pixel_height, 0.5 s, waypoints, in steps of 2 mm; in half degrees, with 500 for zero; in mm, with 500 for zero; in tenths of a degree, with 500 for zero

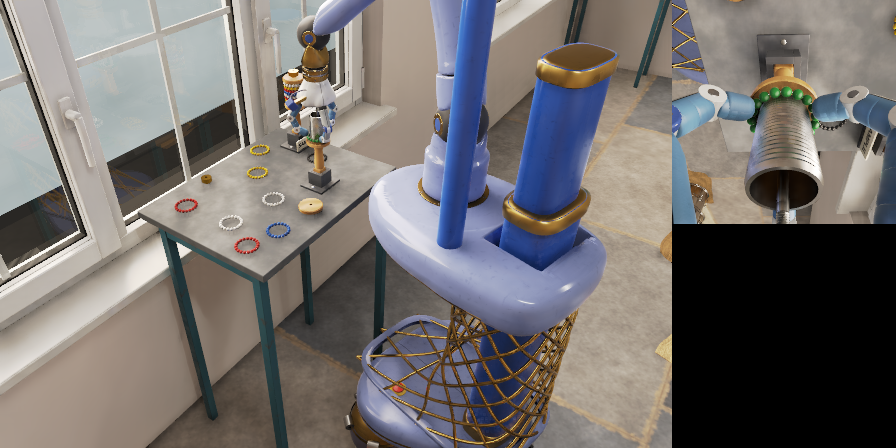R -58 667 1257, 0 100 0, -39 0 92, 48, tips 0 -32 135, 27 16 135, -28 16 135. Base. Camera 1609, -1 60 80, 100 2 0

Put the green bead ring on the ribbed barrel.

R317135470500500500499t500499500i500500500m500501501 B500500500
